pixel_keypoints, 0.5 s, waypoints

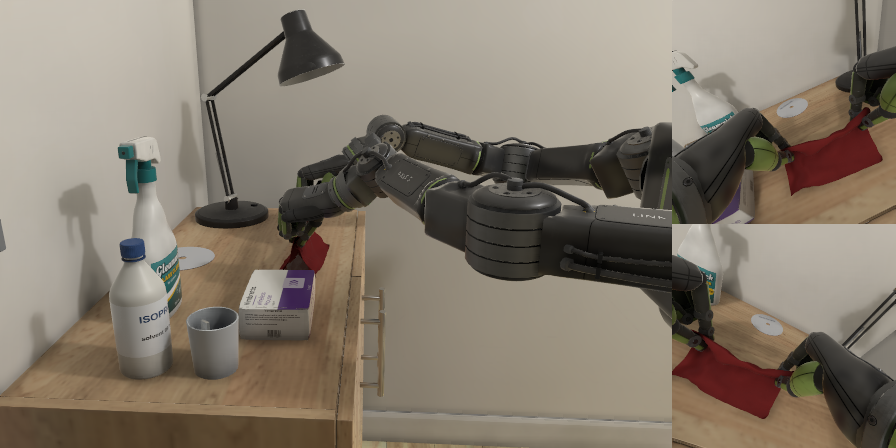R -58 -15 1113, -28 95 11, -96 -28 3, 0, tips 13 38 125, 18 50 125, 6 45 63, -10 42 57, -22 42 51. L -69 24 988, -22 74 63, 96 29 -1, 0, tips 15 -38 126, 17 -51 126, 7 -44 66, -10 -42 59, -22 -41 53. Camera 405, 0 -95 -32

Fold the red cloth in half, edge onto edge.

R480394498462481498452476498t503516495i502487495m500500500r500502499l500500500 L465433499452514499439506498t500489497i501509498m500500501r500500500l501500501
